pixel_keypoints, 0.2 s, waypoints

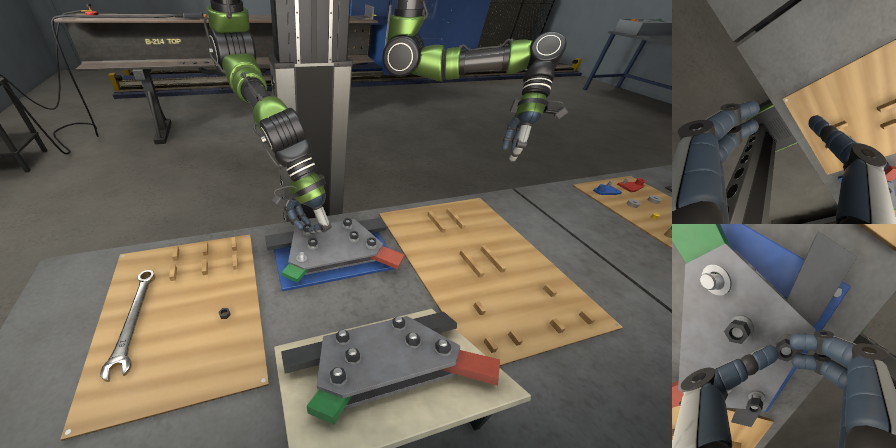R -66 14 754, -4 78 63, -73 -45 52, 12, tips 0 -14 129, 12 14 130, -12 15 130. L 478 -199 860, -4 77 64, -31 60 -74, 55, tips 0 37 146, 12 -35 146, -12 -36 146. Base. Camera 537, 4 -77 -63

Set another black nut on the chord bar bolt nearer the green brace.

R470444500475511502468504497t500501500i500499499m500497499 L692324500675400496672380503i500500500m500500500 B500500500
